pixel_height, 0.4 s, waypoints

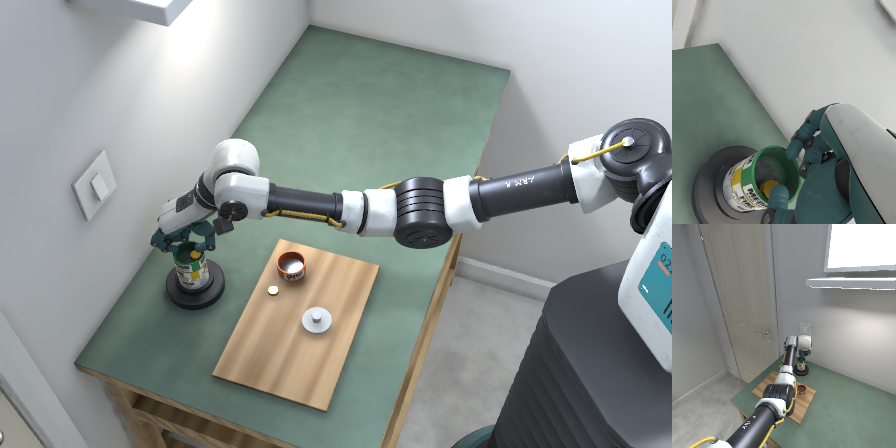R -258 1002 781, 0 100 0, -100 0 -7, 15, tips 17 26 106, 17 69 108, 6 43 72, -10 41 62, -21 40 56. Base. Camera 1103, 1 76 65, 100 -1 0

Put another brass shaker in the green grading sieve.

R185241126500500500499t500500500i500500500m500500502r500500504l500500503
